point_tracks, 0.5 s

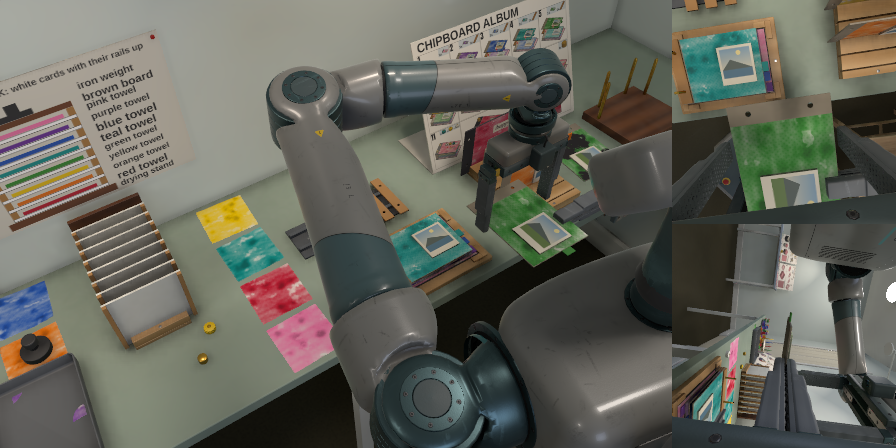R 388 -10 1053, -86 41 -30, -7 -68 -73, 1. L 308 -30 1067, 7 68 73, 86 -41 31, 128. Camera 966, -7 -68 -73
0: (612.6, 189.6, 1.089)
1: (560.4, 221.5, 1.060)
2: (562.9, 213.0, 1.045)
10: (523.7, 153.0, 0.979)
11: (544.9, 188.7, 1.090)
12: (479.2, 223.4, 1.045)

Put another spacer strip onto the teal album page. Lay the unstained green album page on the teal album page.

0: (612.4, 189.5, 1.089)
1: (560.4, 221.3, 1.060)
2: (562.8, 213.2, 1.045)
10: (523.6, 153.4, 0.981)
11: (541.6, 190.8, 1.089)
12: (482.7, 221.8, 1.048)
